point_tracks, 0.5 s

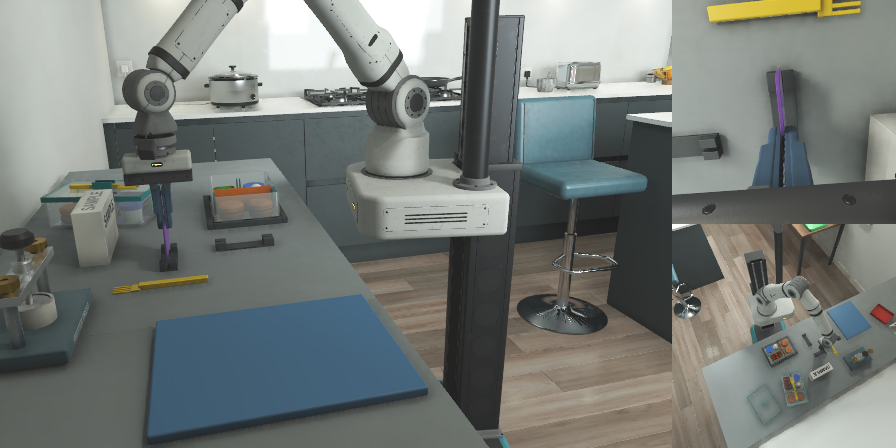R -303 -5 1001, 2 95 32, -97 10 -23, 2. Base. Camera 383, -2 -95 -32
0: (155.6, 152.9, 0.963)
1: (170.1, 219.4, 1.004)
2: (157.3, 220.5, 0.999)
base: (0.000, 0.000, 0.000)

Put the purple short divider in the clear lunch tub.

0: (155.8, 121.2, 0.959)
1: (170.7, 189.2, 0.999)
2: (157.2, 190.3, 0.994)
